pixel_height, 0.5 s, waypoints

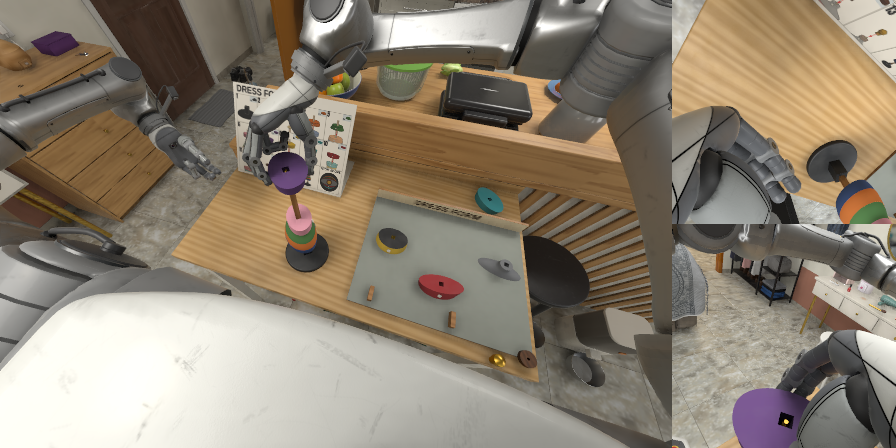R -87 300 289, 5 95 -32, -97 -4 -25, 59, tips 12 12 134, 25 87 135, 7 88 135, -11 43 71. L -327 430 428, 81 7 -59, 6 -100 -4, 27, tips 14 -23 134, 25 -66 137, 7 -67 137, -11 -43 72. Base. Camera 655, 0 86 51, 100 0 0

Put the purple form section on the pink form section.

R287173352499497500485t501508500i499493499m500498500r500500500 L210167226500500500501t500500500i500500500m500501500r500500500
